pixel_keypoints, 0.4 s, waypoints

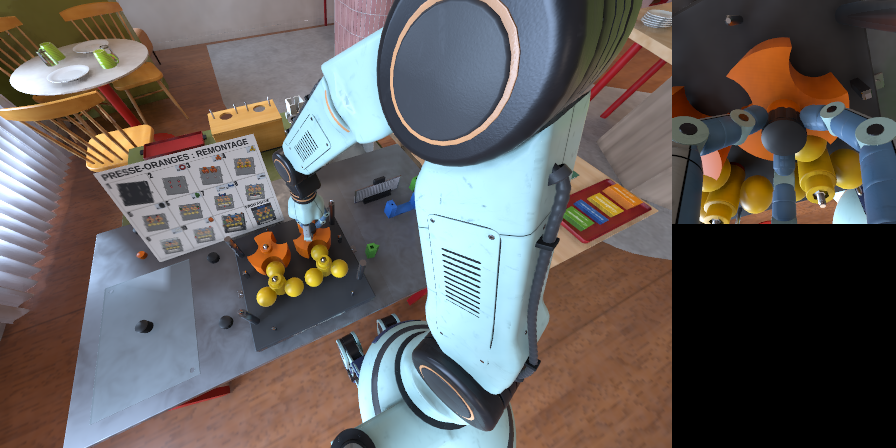R -74 12 652, 0 53 85, 87 42 -27, 29, tips 0 -22 146, 20 11 146, -19 11 145. Base. Camera 1489, 0 -53 -85

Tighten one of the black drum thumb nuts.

R469467500466498502482511498t500494500i505503500m495503500 B500500500
